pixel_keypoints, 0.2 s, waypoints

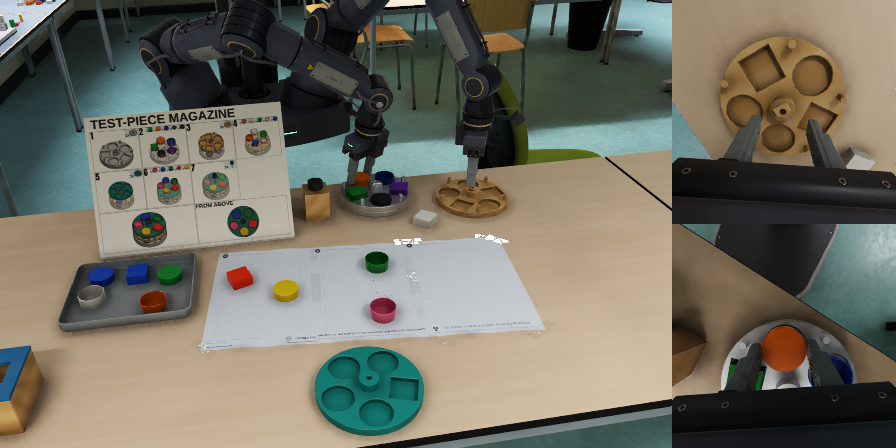R 59 -123 1454, -13 75 65, 70 -39 59, 48. L 323 -119 1394, 3 85 53, -28 52 -81, 50. Base. Camera 722, -3 -85 -53

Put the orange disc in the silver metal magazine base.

R531363502514430503531418500 L639354500
